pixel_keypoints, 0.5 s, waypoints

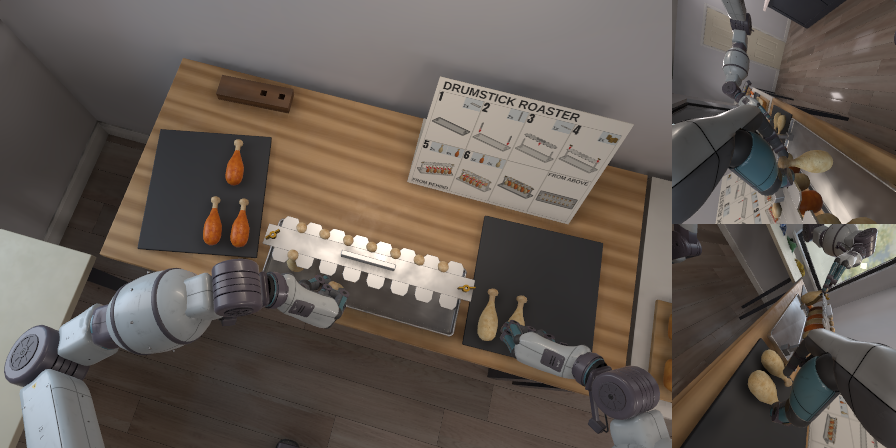R 421 240 1106, 12 -22 97, -97 -24 7, 32, tips 22 22 153, 22 94 155, 9 55 93. L -7 133 1038, 35 -26 90, -81 -56 15, 8, tips 22 -38 153, 24 -76 155, 9 -56 79. Base. Camera 1216, 0 -28 -96

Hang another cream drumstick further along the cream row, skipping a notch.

R690697531689665527668655528t500500500i500500500m500499499 L478608511496571509503578511t501488497i501510497m500500500
